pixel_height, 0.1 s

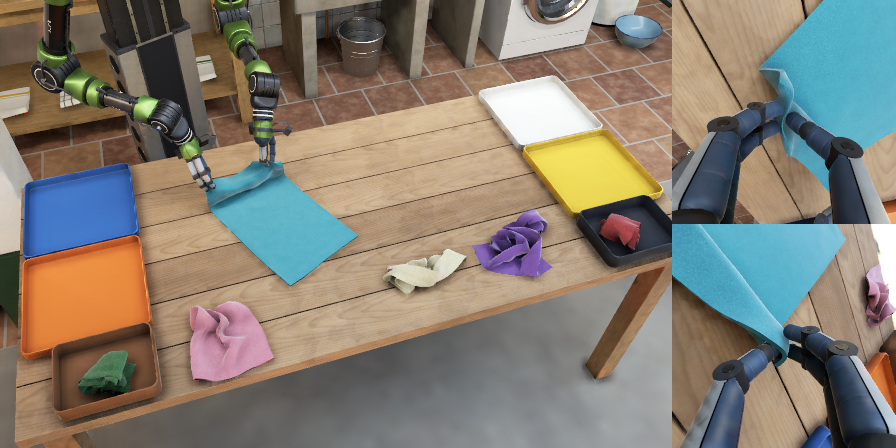R -381 1295 1328, 41 74 -52, -5 -55 -83, 0, tips 0 -6 147, 12 8 148, -12 7 148. L -215 1294 1431, 2 100 -3, -13 -3 -99, 3, tips 0 10 146, 12 -9 147, -12 -11 147. Base. Camera 1393, 0 74 67, 100 0 0

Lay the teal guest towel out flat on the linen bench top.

R204185063504496507500t500513494i500491496m500492497 L262163059502499501497t500490496i500507498m500508497 B500500500
